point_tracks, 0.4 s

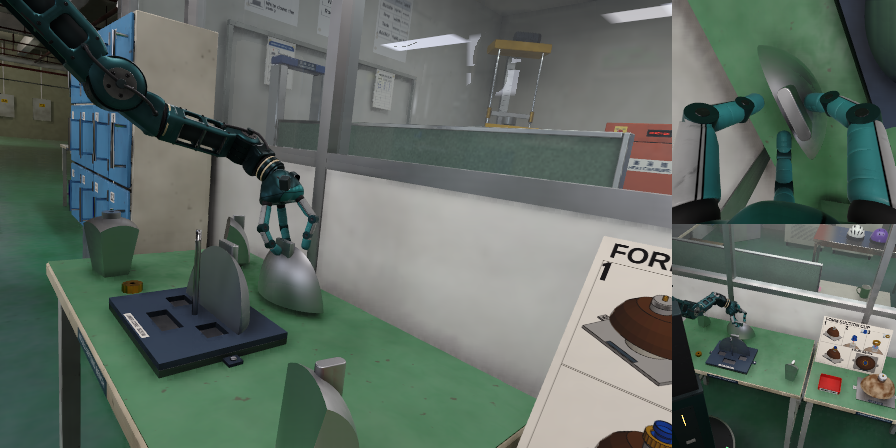R -96 46 884, 18 98 -3, -94 18 28, 49, tips 0 -33 152, 29 17 152, -28 16 153. Base. Camera 334, 11 -98 -18
0: (279.4, 189.0, 0.888)
1: (304.4, 242.1, 0.874)
2: (274.7, 247.6, 0.894)
3: (0.000, -0.033, 0.152)
4: (0.029, 0.017, 0.152)
5: (-0.028, 0.016, 0.153)
base: (0.000, 0.000, 0.000)

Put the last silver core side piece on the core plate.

0: (279.5, 189.0, 0.888)
1: (301.7, 242.6, 0.876)
2: (277.5, 247.0, 0.892)
3: (0.000, -0.026, 0.152)
4: (0.023, 0.014, 0.152)
5: (-0.022, 0.012, 0.153)
